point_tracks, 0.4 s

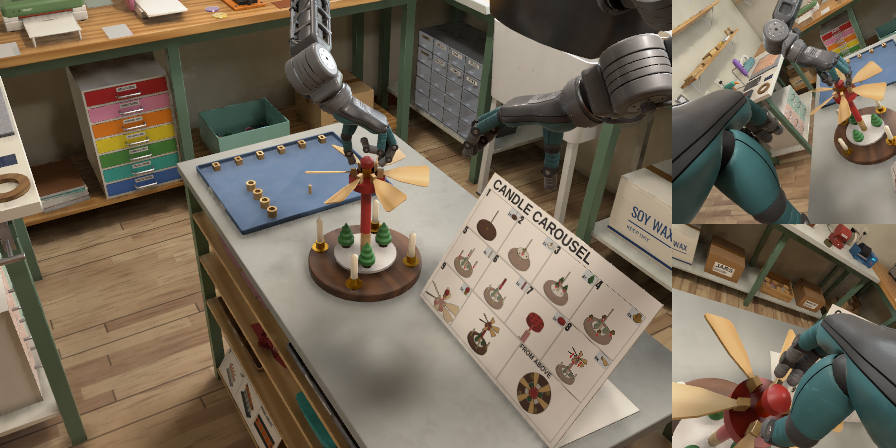R 62 -131 1354, 1 82 58, 100 -2 0, 43, tips 15 18 124, 24 76 126, 7 76 126, -10 40 66. L 252 -87 969, -13 74 66, 77 49 -40, 96, tips 15 12 123, 21 -106 124, 4 -106 125, -13 -107 122. Base. Camera 956, -1 -81 -58
0: (367.0, 101.6, 1.285)
1: (350.2, 157.4, 1.354)
2: (381.9, 156.9, 1.354)
3: (0.015, 0.018, 0.124)
4: (0.024, 0.076, 0.126)
5: (0.007, 0.076, 0.126)
6: (-0.010, 0.040, 0.066)
10: (540.4, 88.6, 0.890)
11: (549.1, 181.1, 0.946)
12: (477.5, 143.7, 0.992)
13: (0.015, 0.012, 0.123)
14: (0.021, -0.106, 0.124)
15: (0.004, -0.106, 0.125)
16: (-0.013, -0.107, 0.122)
base: (0.000, 0.000, 0.000)

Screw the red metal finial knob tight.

0: (367.2, 102.3, 1.286)
1: (355.9, 164.0, 1.335)
2: (375.3, 151.6, 1.375)
10: (540.5, 88.5, 0.890)
11: (549.1, 180.9, 0.946)
12: (477.5, 143.6, 0.992)
